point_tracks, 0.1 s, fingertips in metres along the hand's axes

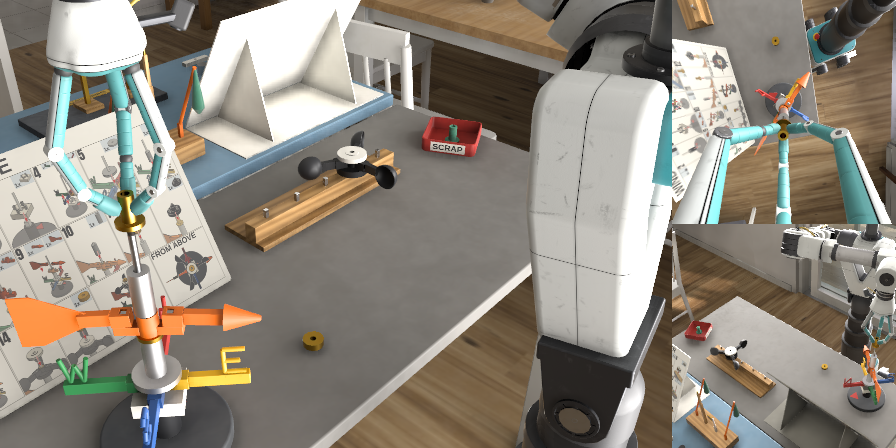R -204 -21 726, 0 83 55, 9 55 -83, 10, tips 0 -13 199, 10 5 198, -10 5 198. Base. Camera 1462, 0 -83 -55
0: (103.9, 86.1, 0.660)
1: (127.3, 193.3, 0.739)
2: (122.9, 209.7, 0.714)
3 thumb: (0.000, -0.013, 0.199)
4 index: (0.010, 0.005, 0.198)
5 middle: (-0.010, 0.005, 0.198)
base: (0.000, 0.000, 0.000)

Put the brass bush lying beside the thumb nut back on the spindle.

0: (105.6, 92.3, 0.664)
1: (127.9, 201.1, 0.738)
2: (125.1, 211.9, 0.721)
3 thumb: (0.000, 0.000, 0.195)
4 index: (-0.004, -0.004, 0.192)
5 middle: (0.003, -0.006, 0.192)
